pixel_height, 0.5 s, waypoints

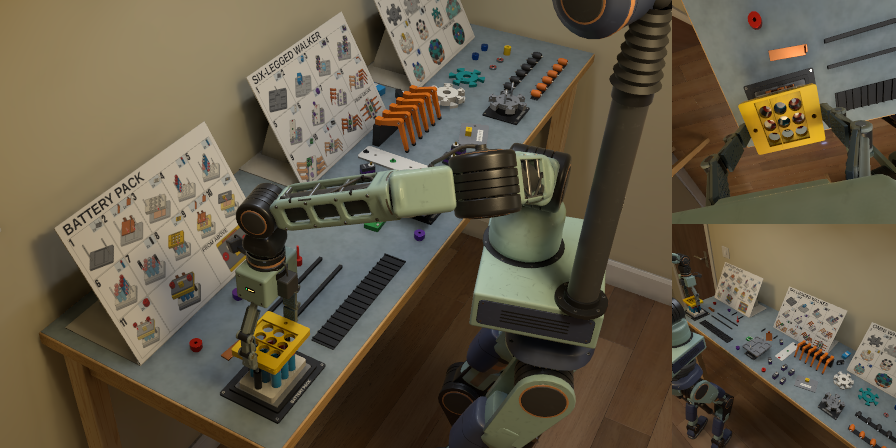R -107 1066 1044, 0 100 0, 51 0 86, 113. Base. Camera 1173, 0 61 79, 100 -1 0

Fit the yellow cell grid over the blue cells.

R270347083500500500490 B500500500
